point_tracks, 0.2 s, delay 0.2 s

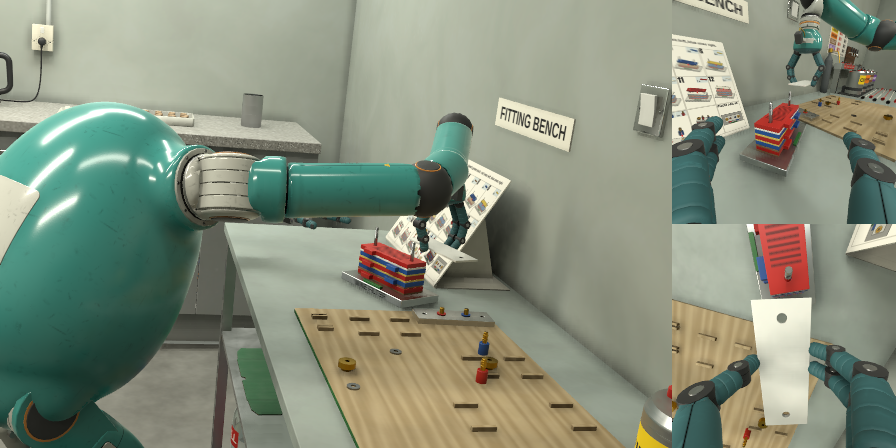R 210 41 1716, -11 97 24, 85 -3 52, 51, tips 0 -35 146, 12 34 147, -12 34 147. L -16 -10 1932, 83 30 -48, -54 15 -83, 126, tips 0 75 145, 12 -74 147, -12 -74 147. Base. Camera 583, 11 -97 -24
0: (445.5, 185.8, 1.688)
1: (423.4, 243.5, 1.697)
2: (450.7, 242.0, 1.735)
3: (0.000, -0.035, 0.146)
4: (0.012, 0.034, 0.147)
5: (-0.012, 0.034, 0.147)
10: (286.7, 203.9, 1.989)
11: (310.4, 223.7, 1.871)
12: (344.6, 214.4, 1.992)
13: (0.000, 0.075, 0.145)
14: (0.012, -0.074, 0.147)
15: (-0.012, -0.074, 0.147)
base: (0.000, 0.000, 0.000)

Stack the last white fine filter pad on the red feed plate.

0: (422.9, 176.5, 1.752)
1: (405.2, 232.3, 1.764)
2: (425.5, 230.8, 1.797)
3: (0.000, -0.024, 0.144)
4: (0.012, 0.025, 0.146)
5: (-0.012, 0.026, 0.145)
10: (286.6, 203.9, 1.989)
11: (310.3, 223.6, 1.871)
12: (344.6, 214.4, 1.992)
